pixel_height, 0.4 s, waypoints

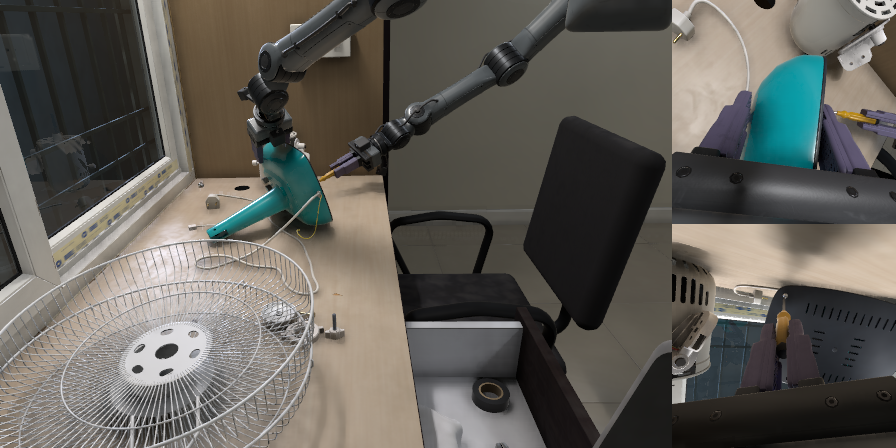R -11 390 1272, -85 37 -38, 50 32 -80, 12. L -171 295 1145, -11 76 64, 84 -26 47, 60. Base. Camera 461, -1 40 92, 100 3 0

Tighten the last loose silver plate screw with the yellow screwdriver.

R337170070586459538488 L274154155501502496464 B500500500
